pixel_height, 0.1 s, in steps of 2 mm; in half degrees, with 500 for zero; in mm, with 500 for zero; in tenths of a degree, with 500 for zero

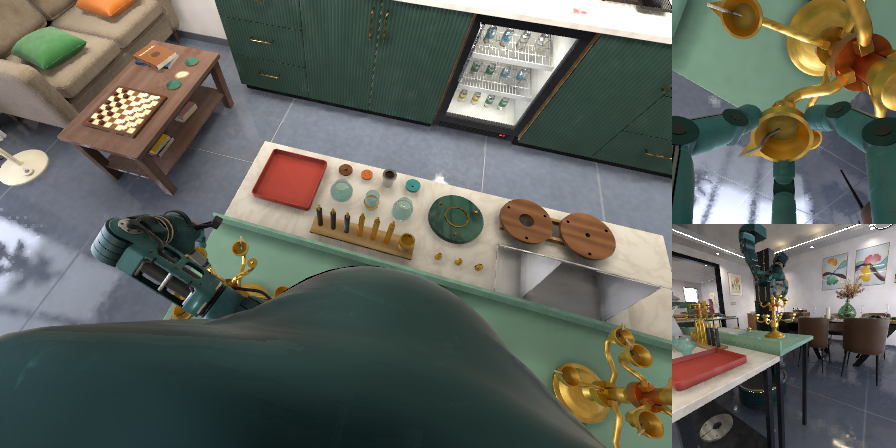R -345 677 262, -1 100 -1, -20 -2 -98, 39, tips 0 -28 152, 23 13 152, -25 14 153. Base. Camera 1719, 0 89 46, 100 0 0

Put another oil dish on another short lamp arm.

R197255520500500500485t499513495i485496494m517487492 B500500500
